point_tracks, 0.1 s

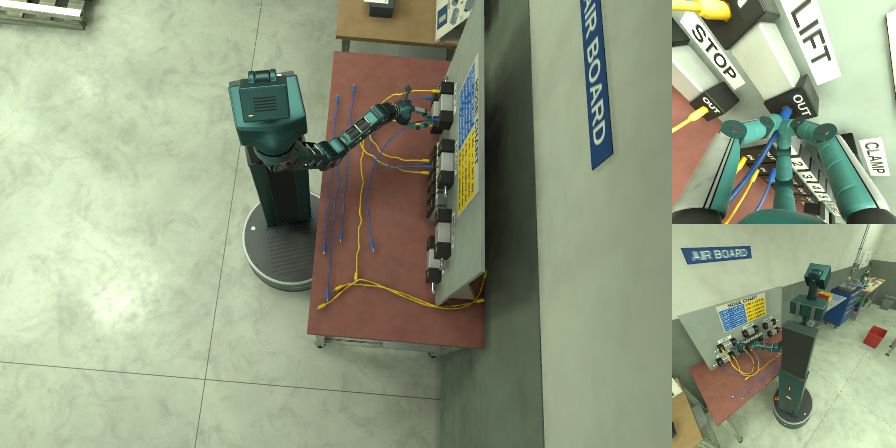R 371 -418 2122, 94 17 30, 10 69 -72, 0, tips 0 -12 152, 1 0 147, -10 6 152. Base. Camera 2122, 3 -30 -95
0: (401.1, 110.7, 2.086)
1: (427.8, 116.4, 2.129)
2: (428.9, 119.2, 2.115)
3: (0.000, -0.012, 0.152)
4: (0.001, 0.000, 0.147)
5: (-0.010, 0.006, 0.152)
base: (0.000, 0.000, 0.000)

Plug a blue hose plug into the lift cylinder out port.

0: (402.7, 111.2, 2.086)
1: (429.4, 116.9, 2.129)
2: (430.6, 119.8, 2.114)
3: (0.000, -0.009, 0.151)
4: (0.008, 0.004, 0.152)
5: (-0.008, 0.005, 0.151)
